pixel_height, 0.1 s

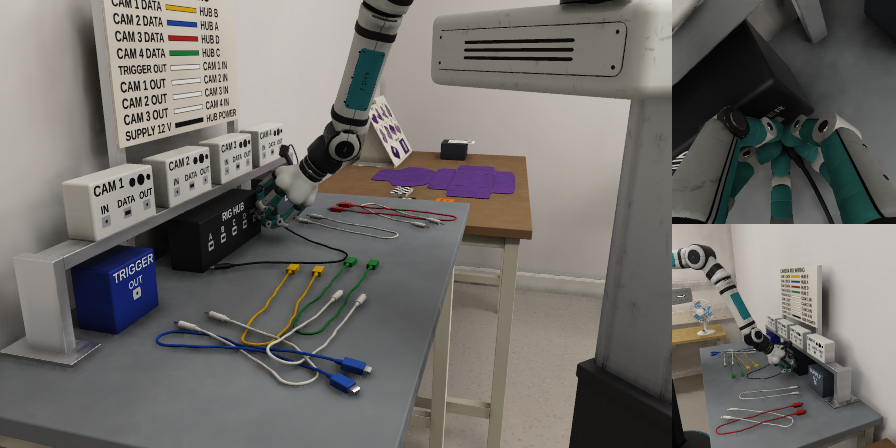R -158 353 1232, -68 71 20, 68 71 -21, 13, tips 0 -14 143, 8 -3 141, 11 10 143, -11 10 144, -9 -3 141. Base. Camera 401, 0 29 96, 100 0 0

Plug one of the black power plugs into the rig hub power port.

R263215049500500501497t500497501i505499502m497502500r503501499l495499502 B500500500
